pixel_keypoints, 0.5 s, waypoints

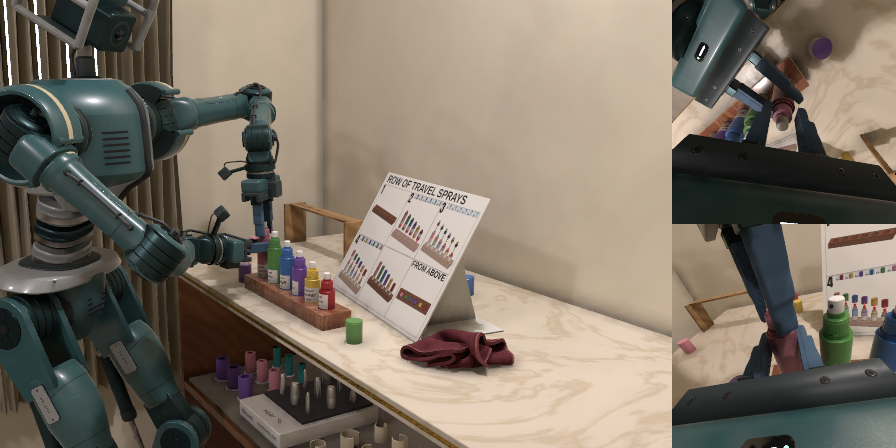R -162 48 1745, 77 -5 64, 64 15 -76, 31. L -165 13 1738, 4 98 19, 35 -19 92, 31. Base. Camera 497, 0 -98 -20

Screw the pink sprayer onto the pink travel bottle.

R384535500427529493432530507 L426430497425506490430508508 B500500500
